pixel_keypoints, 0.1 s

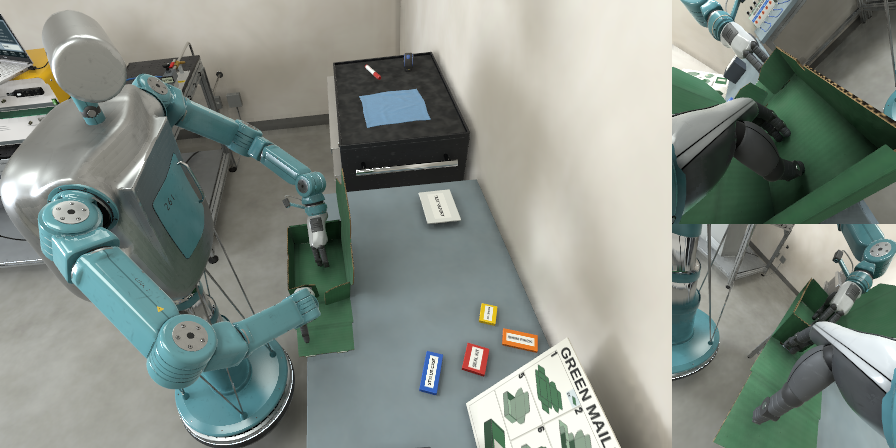R -77 249 1128, 9 71 69, -5 -69 72, 96, tips 15 -12 123, 22 106 124, 4 105 126. L -43 97 1290, 16 70 70, -12 -69 71, 44, tips 16 -15 124, 21 -72 125, 4 -76 125. Base. Camera 988, -9 -71 -70

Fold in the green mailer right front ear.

R462583522469650523469600517t500500500i500500500m500501500 L477511512484541509486560514t500496500i500497501m500500500 B500500500
